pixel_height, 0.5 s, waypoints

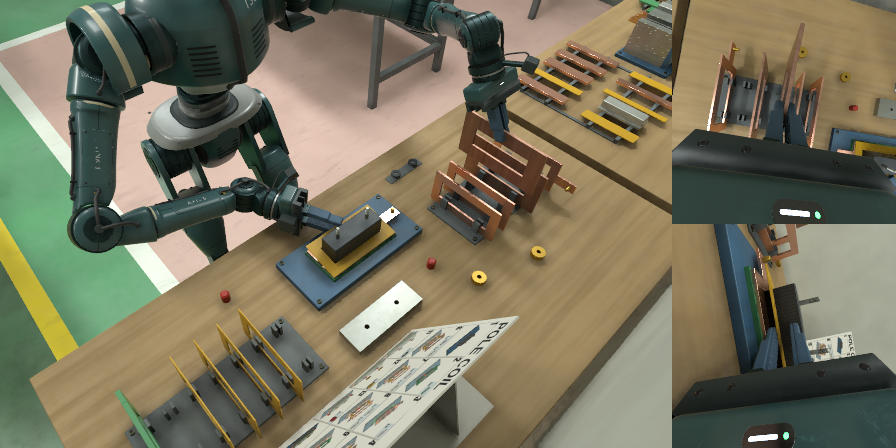R 9 816 662, 95 10 -31, 9 -99 -6, 18. L 346 670 785, 35 86 -38, -76 3 -65, 5. Base. Camera 868, 1 78 63, 100 -1 0

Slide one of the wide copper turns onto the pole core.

R316216075518515499504 L460135221496541443495 B500500500
